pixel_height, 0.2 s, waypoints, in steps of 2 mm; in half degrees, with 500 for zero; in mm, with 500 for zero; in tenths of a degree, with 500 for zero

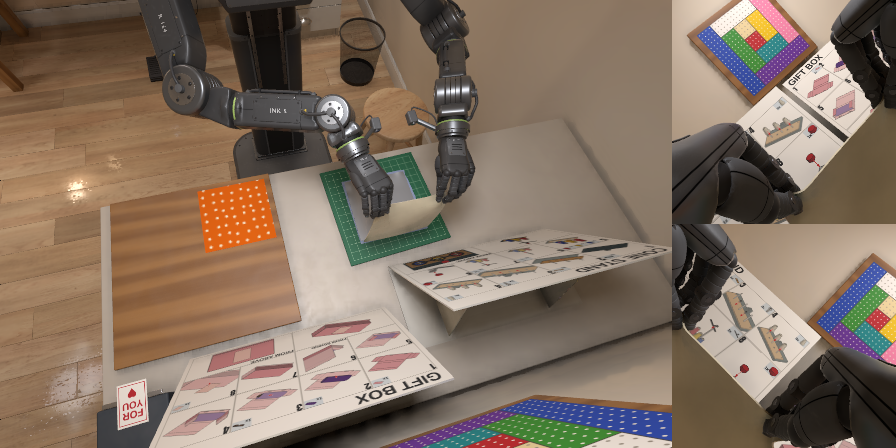R 133 613 303, 27 85 -46, 43 -53 -73, 0, tips 14 33 106, 19 41 105, 2 38 106, -10 38 102, -23 39 92. L 253 613 336, 0 85 -53, 0 53 85, 0, tips 12 -33 105, 16 -41 105, 3 -43 107, -11 -39 102, -23 -40 92. Base. Camera 1633, 6 91 40, 100 -6 0

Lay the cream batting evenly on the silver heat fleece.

R381209507500500500500t500517494i497492497m501496498r500500500l500500500 L438196507500500500501t502483494i501510497m500507497r500500500l500499500 B500500500
